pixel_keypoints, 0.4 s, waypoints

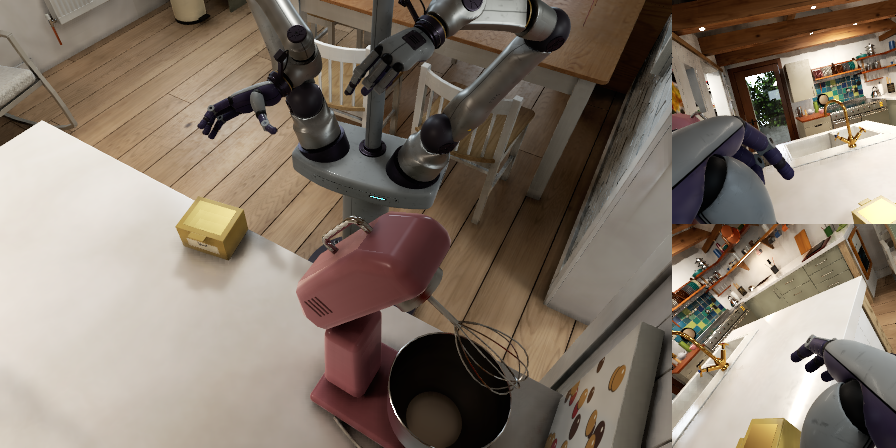R -228 -205 1085, -18 93 -32, -95 -8 29, 106, tips 17 -36 119, 31 138 120, 5 140 120, -20 140 117. L 48 -257 910, -59 62 51, 41 -31 86, 25, tips 17 -18 137, 25 -83 139, 5 -37 99, -11 -31 88. Camera 902, 0 -63 -78

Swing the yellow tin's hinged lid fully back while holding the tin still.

R415353522422423524374409518t500500500i500500500m500500500r500501499 L552244484514314486504315492t500499500i500501500m500501499r500501500
